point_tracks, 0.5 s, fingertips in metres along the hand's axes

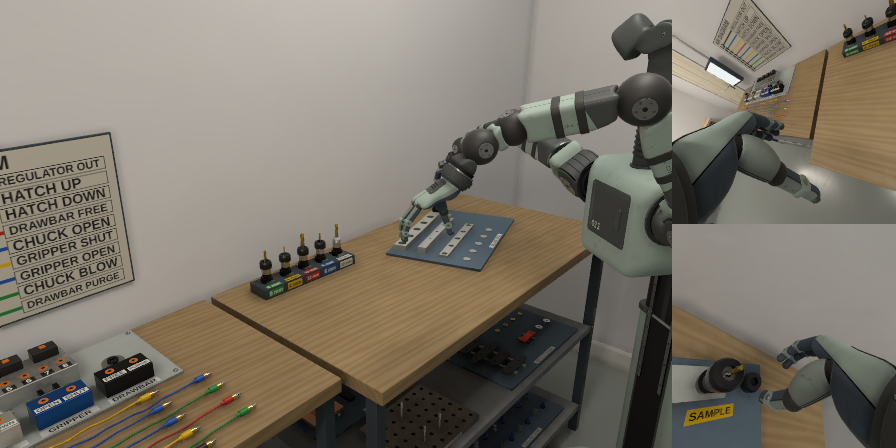R 399 -129 2107, 3 94 34, -37 -30 88, 43, tips 12 11 105, 20 67 105, 6 67 105, -8 34 55. L 186 18 1158, 3 94 35, 99 -7 10, 81, tips 13 10 103, 18 -89 104, 3 -89 105, -11 -90 102. Base. Camera 1579, -3 -94 -35
0: (442.8, 156.8, 2.066)
1: (446.5, 190.5, 2.079)
2: (437.3, 186.2, 2.135)
3 thumb: (0.012, 0.011, 0.105)
4 index: (0.020, 0.067, 0.105)
5 middle: (0.006, 0.067, 0.105)
6 ring: (-0.008, 0.034, 0.055)
10: (427.6, 175.0, 1.116)
11: (449.7, 229.9, 1.163)
12: (401.8, 233.3, 1.152)
13 thumb: (0.013, 0.010, 0.103)
14 index: (0.018, -0.089, 0.104)
15 middle: (0.003, -0.089, 0.105)
16 ring: (-0.011, -0.090, 0.102)
base: (0.000, 0.000, 0.000)

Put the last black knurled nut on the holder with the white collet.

0: (442.7, 167.0, 2.086)
1: (446.2, 200.3, 2.099)
2: (437.1, 195.7, 2.155)
3 thumb: (0.013, 0.011, 0.105)
4 index: (0.019, 0.067, 0.105)
10: (427.5, 175.0, 1.116)
11: (449.6, 229.9, 1.163)
12: (401.8, 233.3, 1.152)
